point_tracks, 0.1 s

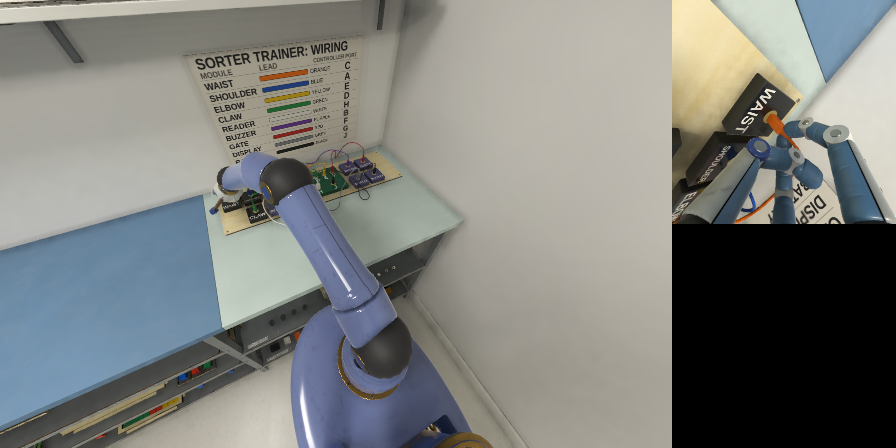R -421 -112 872, -46 7 88, -46 -87 -17, 15, tips 0 28 99, 9 4 141, -7 4 141. Base. Camera 654, 0 -64 -77
0: (228.2, 187.8, 0.766)
1: (229.3, 198.2, 0.875)
2: (224.5, 190.2, 0.869)
3: (0.000, 0.028, 0.099)
4: (0.009, 0.004, 0.141)
5: (-0.007, 0.004, 0.141)
base: (0.000, 0.000, 0.000)

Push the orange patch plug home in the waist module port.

0: (227.2, 186.2, 0.765)
1: (227.5, 195.5, 0.872)
2: (224.7, 190.8, 0.869)
4: (-0.004, -0.001, 0.134)
5: (0.003, -0.003, 0.135)
